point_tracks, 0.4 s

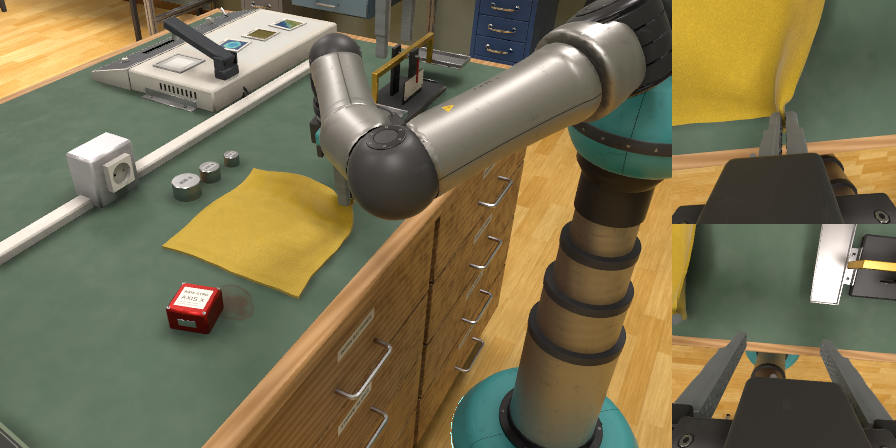R 96 -299 1084, 0 82 57, 51 -49 70, 80. L 15 -44 1002, 7 72 69, 42 -65 63, 4. Camera 602, 0 -82 -57
0: (397.1, -36.1, 1.015)
1: (379.3, 49.9, 1.049)
2: (406.8, 31.5, 1.119)
10: (339.9, 129.2, 0.919)
11: (348.2, 188.9, 1.009)
12: (341.7, 198.8, 0.994)

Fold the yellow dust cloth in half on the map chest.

0: (397.1, -36.0, 1.015)
1: (379.3, 50.0, 1.049)
2: (406.8, 31.6, 1.119)
10: (307.1, 151.6, 0.837)
11: (325.5, 203.2, 0.938)
12: (318.0, 216.9, 0.925)
